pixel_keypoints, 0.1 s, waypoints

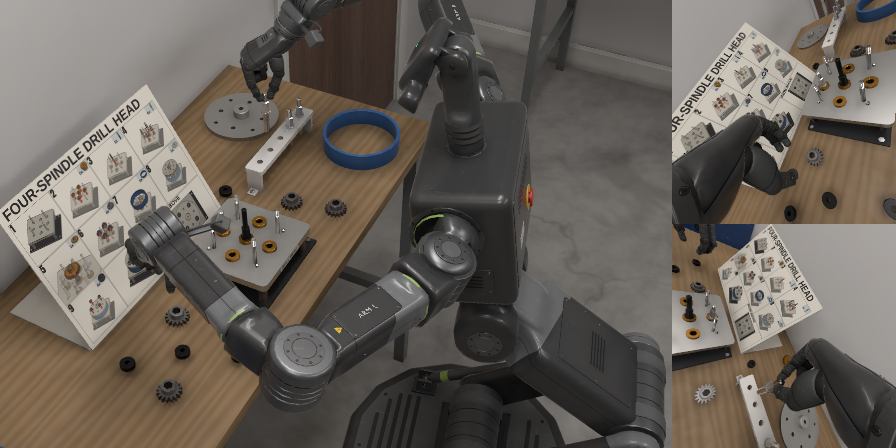R -142 -254 1980, 0 73 69, -97 16 -17, 0, tips 14 35 124, 16 55 126, 7 45 62, -10 42 56, -22 42 51. L -290 89 1729, 1 73 69, 37 64 -68, 34, tips 15 -22 124, 24 -71 125, 6 -71 125, -10 -40 66, -21 -39 60. Camera 1391, 0 -73 -68

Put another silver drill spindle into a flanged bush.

R420236477430313479416316478t501512496i502488495m500500500r499500501l501499501 L322501500335594499327560501t501501500i500500500m500500500r500500500l500500500
